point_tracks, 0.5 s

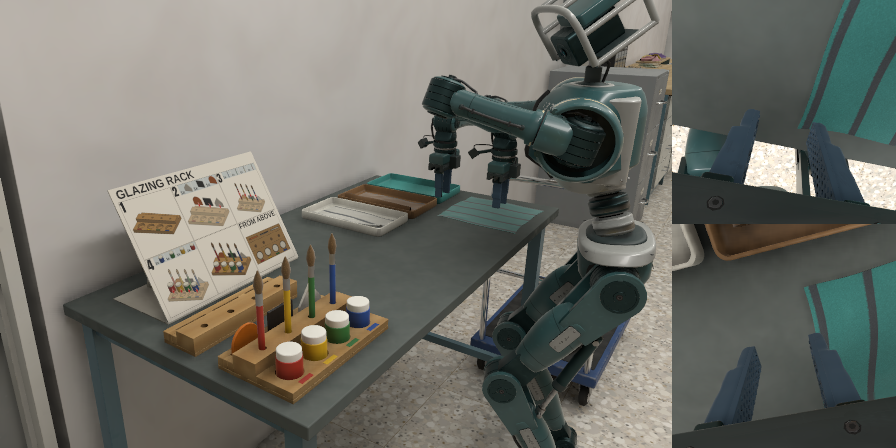R 319 -99 1753, 1 94 35, 59 -29 75, 40. L 461 -63 1648, 1 94 35, 59 -29 76, 40. Base. Camera 614, -1 -94 -35
0: (443.8, 150.6, 1.712)
1: (437.0, 192.4, 1.731)
2: (446.1, 187.5, 1.776)
10: (502.5, 158.9, 1.606)
11: (502.6, 197.8, 1.671)
12: (494.6, 203.2, 1.625)
base: (0.000, 0.000, 0.000)

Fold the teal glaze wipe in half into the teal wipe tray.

0: (443.9, 150.6, 1.712)
1: (437.0, 192.3, 1.731)
2: (446.1, 187.5, 1.776)
10: (502.6, 158.9, 1.606)
11: (502.6, 197.8, 1.671)
12: (494.6, 203.2, 1.625)
base: (-0.005, -0.019, 0.000)
